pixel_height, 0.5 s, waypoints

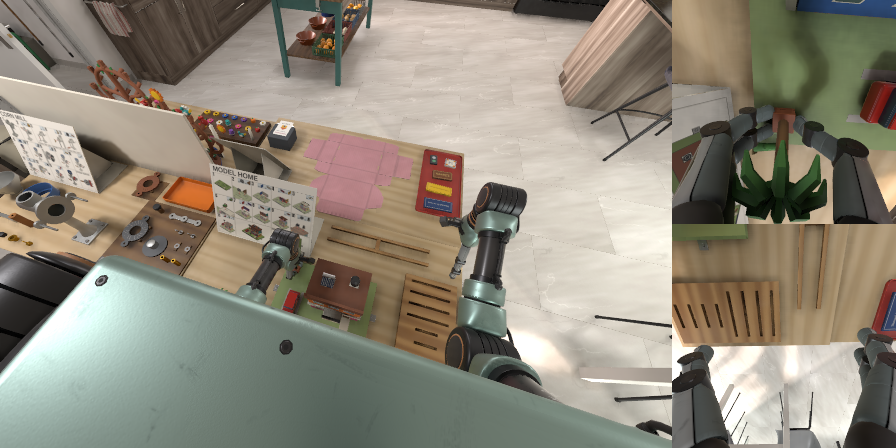R 347 645 299, 0 100 0, 26 1 97, 126, tips 0 -86 139, 12 84 140, -12 85 140. L -153 867 318, -1 100 2, -27 2 -96, 18, tips 0 17 144, 12 -18 146, -12 -18 146. Base. Camera 888, 0 86 51, 100 0 0

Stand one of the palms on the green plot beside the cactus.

R452247243t500499500i500500500m500499500 L295267019500500500507t500504500i500496500m500496500 B500500500
